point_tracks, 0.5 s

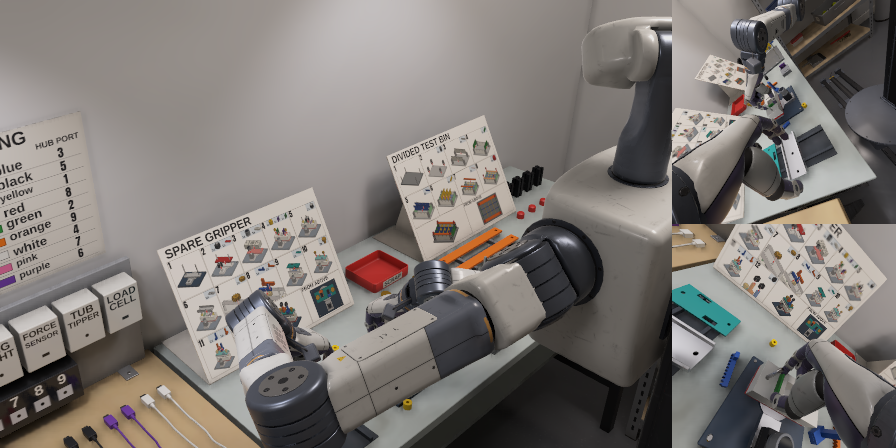R 97 249 1537, -1 87 49, -70 -36 62, 18, tips 15 24 124, 14 69 125, 6 45 63, -10 42 56, -22 41 51. L -45 283 1297, 0 87 49, -66 37 -65, 65, tips 15 -7 125, 24 -87 126, 7 -86 126, -10 -40 66, -21 -39 59. Base. Camera 1059, 0 -87 -50
0: (384.1, 295.0, 1.478)
1: (388.2, 346.4, 1.525)
2: (374.8, 337.9, 1.549)
3: (0.015, 0.024, 0.124)
4: (0.014, 0.069, 0.125)
5: (0.006, 0.045, 0.063)
6: (-0.010, 0.042, 0.056)
7: (-0.022, 0.041, 0.051)
10: (308.3, 329.3, 1.237)
11: (292.8, 396.2, 1.269)
12: (325.5, 371.5, 1.324)
13: (0.015, -0.007, 0.125)
14: (0.024, -0.087, 0.126)
15: (0.007, -0.086, 0.126)
16: (-0.010, -0.040, 0.066)
17: (-0.021, -0.039, 0.059)
base: (0.000, 0.000, 0.000)

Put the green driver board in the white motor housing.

0: (384.6, 288.3, 1.470)
1: (390.6, 341.2, 1.515)
2: (373.6, 330.7, 1.545)
3: (0.015, 0.015, 0.124)
4: (0.015, 0.078, 0.125)
5: (0.006, 0.044, 0.066)
6: (-0.010, 0.041, 0.058)
7: (-0.021, 0.040, 0.052)
10: (308.3, 329.3, 1.237)
11: (292.8, 396.1, 1.269)
12: (325.4, 371.6, 1.324)
14: (0.024, -0.086, 0.126)
15: (0.007, -0.087, 0.126)
17: (-0.021, -0.039, 0.058)
